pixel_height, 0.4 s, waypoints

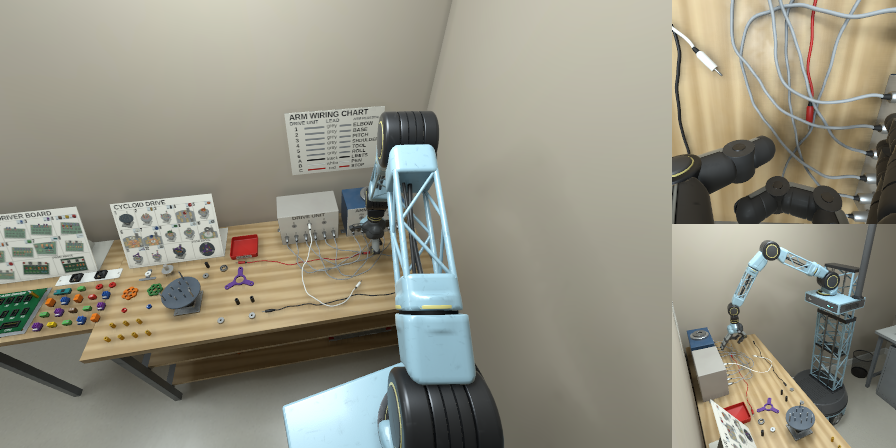R 153 967 812, 0 100 0, -17 0 99, 108, tips 0 -21 158, 30 111 168, 0 111 168, -30 -25 119. Base. Camera 1074, 0 71 70, 100 0 0

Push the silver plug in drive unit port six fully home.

R346250092500500500499t500500500i500500501m500500500r500500500 B500500500
